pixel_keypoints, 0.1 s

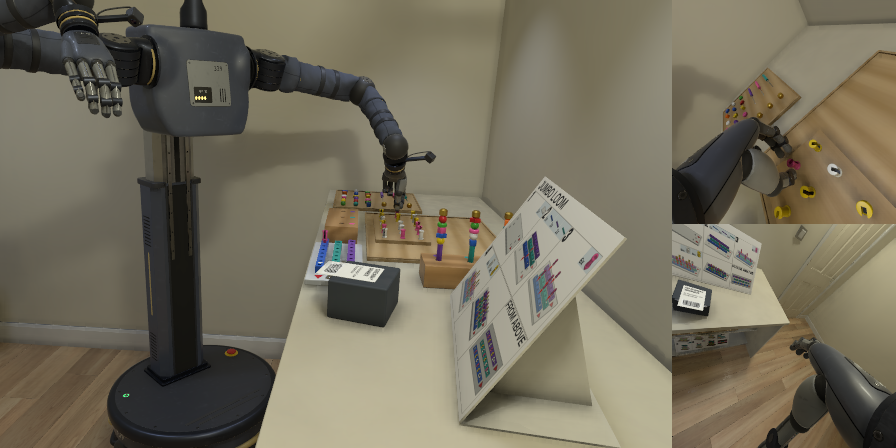R -398 -189 862, -4 96 26, 59 23 -78, 96, tips 15 -30 113, 21 123 113, 4 124 114, -13 124 110, -29 118 91. L 196 -57 1595, -4 97 26, -17 25 -95, 23, tips 15 -28 124, 24 -66 125, 7 -66 125, -10 -40 66, -22 -39 59. Base. Camera 410, 4 -96 -26

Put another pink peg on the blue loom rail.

R262222500t500500500i500500500m500499500r500500500l500501499 L563420502560480499561474505t500500500i500500500r500500500l500500500 B500500500
